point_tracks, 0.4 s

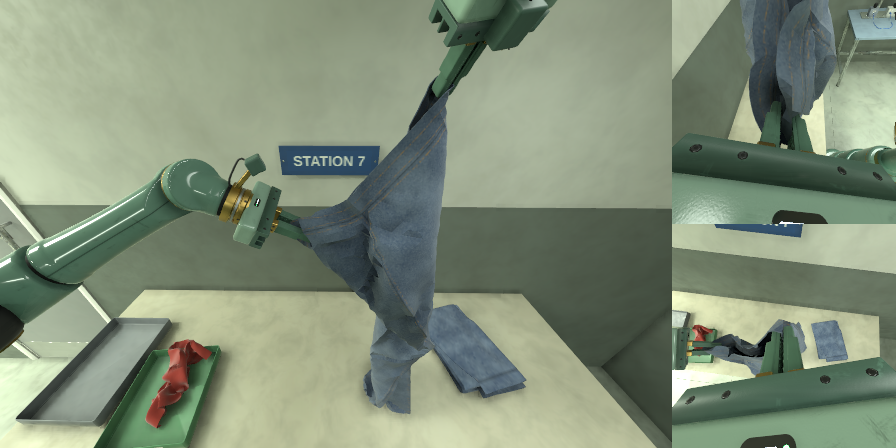R 154 -197 316, -7 30 95, 95 -28 16, 2. L -54 16 432, 85 36 38, -2 75 -67, 10. Base. Head 0 31. Camera 1819, 0 -85 -52
0: (515.8, -35.1, 0.201)
1: (437.3, 85.0, 0.314)
2: (451.2, 82.0, 0.318)
10: (244.6, 207.1, 0.386)
11: (306.3, 237.5, 0.422)
12: (307.9, 225.6, 0.442)
base: (0.000, 0.000, 0.000)
head: (0.001, 0.550)

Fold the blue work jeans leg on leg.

0: (489.1, -4.1, 0.216)
1: (422.9, 103.0, 0.327)
2: (437.1, 99.3, 0.331)
10: (266.0, 229.3, 0.423)
11: (322.0, 256.7, 0.448)
12: (323.1, 247.3, 0.467)
head: (0.000, 0.550)
